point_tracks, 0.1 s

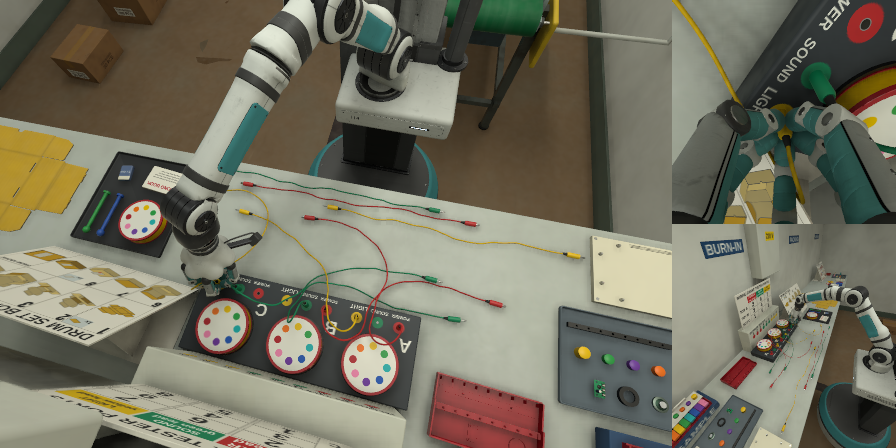R -266 127 782, -9 60 80, -51 66 -55, 11, tips 0 -12 145, 13 -3 147, 8 12 147, -8 12 147, -12 -3 146. Base. Camera 819, -6 -39 -92
0: (205.3, 251.0, 0.686)
1: (221.4, 274.5, 0.790)
2: (211.6, 284.9, 0.773)
3: (0.000, -0.012, 0.145)
4: (0.013, -0.003, 0.147)
5: (0.008, 0.012, 0.147)
6: (-0.008, 0.012, 0.147)
7: (-0.012, -0.003, 0.146)
base: (0.000, 0.000, 0.000)

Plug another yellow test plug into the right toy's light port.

0: (203.6, 249.0, 0.678)
1: (222.2, 270.7, 0.786)
2: (207.7, 286.1, 0.761)
3: (0.000, -0.022, 0.145)
4: (0.022, -0.007, 0.146)
5: (0.014, 0.019, 0.146)
6: (-0.014, 0.019, 0.146)
7: (-0.021, -0.007, 0.146)
